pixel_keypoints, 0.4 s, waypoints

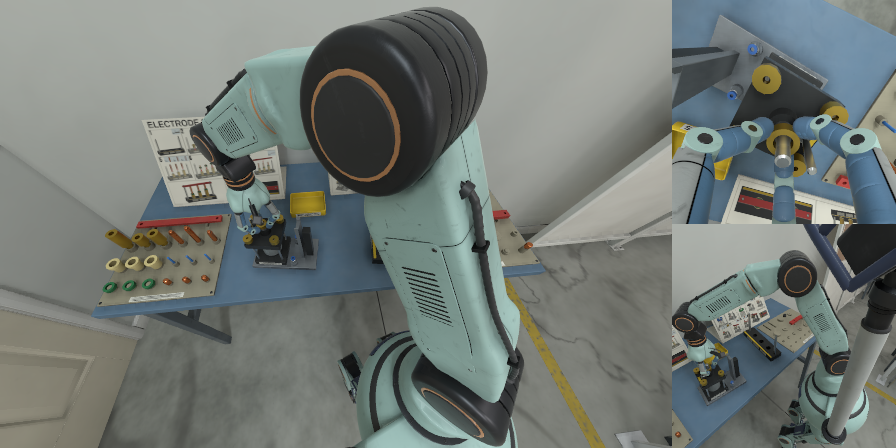R -201 -1 602, 2 60 80, -100 -3 4, 22, tips 0 -19 147, 16 8 147, -18 10 146. Base. Head -24 54. Camera 1520, 0 -58 -81

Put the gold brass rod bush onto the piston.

R411453511431501510420500509t500509496i489493494m510493495 B500500500
